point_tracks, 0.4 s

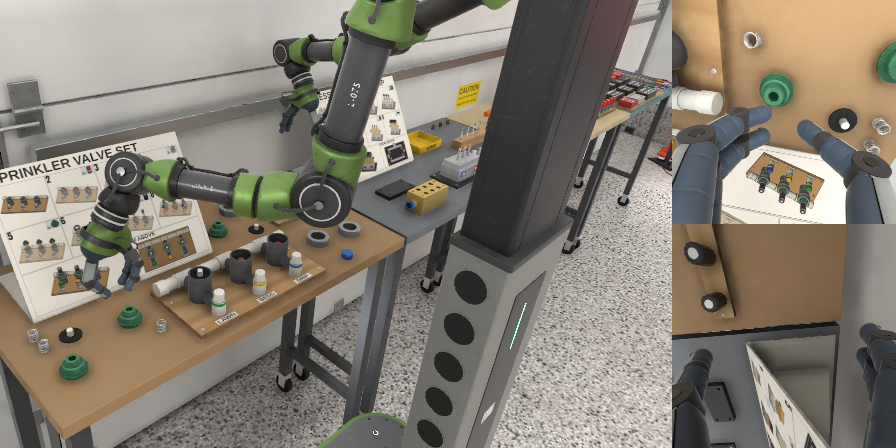R -98 -256 1648, -10 86 50, -73 -41 55, 126, tips 0 -75 146, 12 74 147, -12 74 147. L -423 119 1087, -8 80 59, -66 40 -63, 23, tips 0 20 146, 12 -19 146, -12 -19 147. Camera 792, 11 -86 -50
0: (304.3, 94.7, 1.587)
1: (319.1, 143.2, 1.608)
2: (284.0, 126.9, 1.688)
3: (0.000, -0.075, 0.146)
4: (0.012, 0.074, 0.147)
5: (-0.012, 0.074, 0.147)
10: (104.5, 235.8, 1.016)
11: (104.3, 290.4, 1.074)
12: (124.4, 280.0, 1.101)
13: (0.000, 0.020, 0.146)
14: (0.012, -0.019, 0.146)
15: (-0.012, -0.019, 0.147)

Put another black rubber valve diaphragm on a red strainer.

0: (304.2, 94.7, 1.587)
1: (319.0, 143.2, 1.608)
2: (283.9, 126.9, 1.687)
10: (62.2, 255.2, 0.989)
11: (63.7, 310.2, 1.046)
12: (85.4, 299.1, 1.074)
13: (0.000, 0.021, 0.145)
15: (-0.012, -0.020, 0.146)
